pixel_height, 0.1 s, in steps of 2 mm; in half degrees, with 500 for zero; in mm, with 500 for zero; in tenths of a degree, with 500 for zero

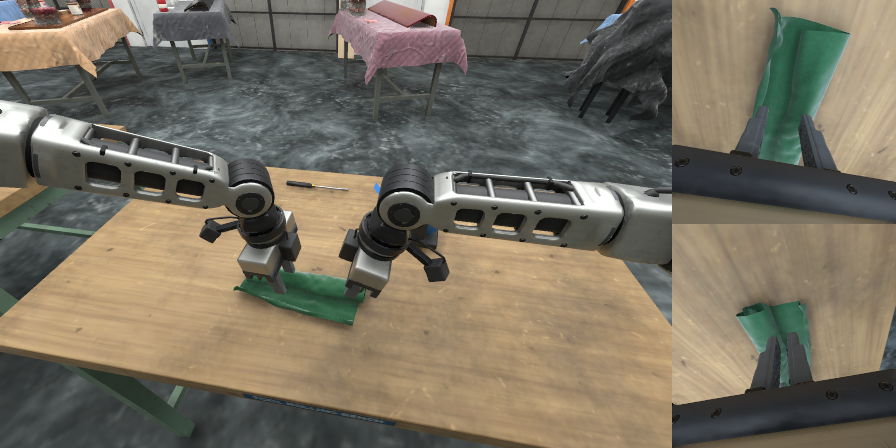R 29 404 281, -25 96 7, -25 1 -97, 10. L -95 425 316, 10 99 6, 24 -8 97, 36. Base. Camera 1327, 0 68 73, 100 0 0

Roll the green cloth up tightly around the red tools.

R345286461502500508508 L284273451497500498503 B500500500
